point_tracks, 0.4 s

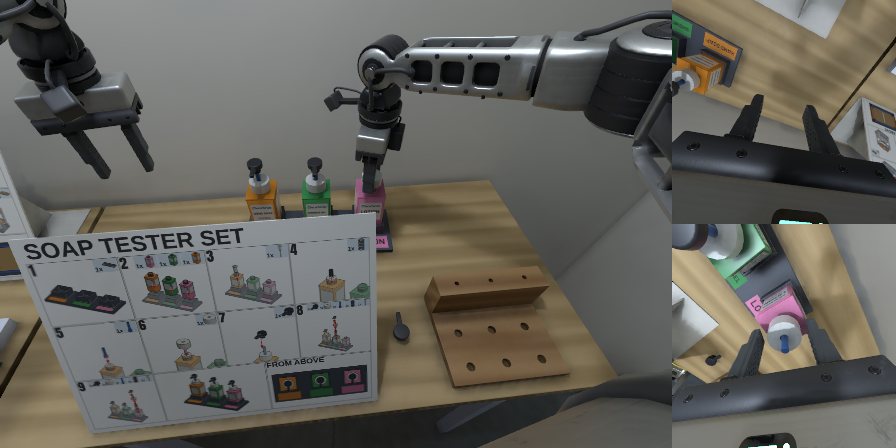R 69 -92 593, 0 66 75, 28 -72 63, 53. L -313 -87 453, 0 66 75, -96 21 -18, 50. Base. Head -17 49. Camera 535, 0 -66 -75
0: (377.1, 119.1, 0.502)
1: (366.7, 187.8, 0.570)
2: (374.6, 164.3, 0.616)
10: (71.4, 83.1, 0.363)
11: (97.8, 168.5, 0.447)
12: (149.3, 160.2, 0.460)
base: (0.000, 0.000, 0.000)
head: (-0.301, 0.850)

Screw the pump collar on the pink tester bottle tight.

0: (377.5, 120.0, 0.504)
1: (376.6, 187.4, 0.573)
2: (365.8, 165.9, 0.615)
10: (71.6, 83.2, 0.363)
11: (97.9, 168.6, 0.447)
12: (149.3, 160.3, 0.460)
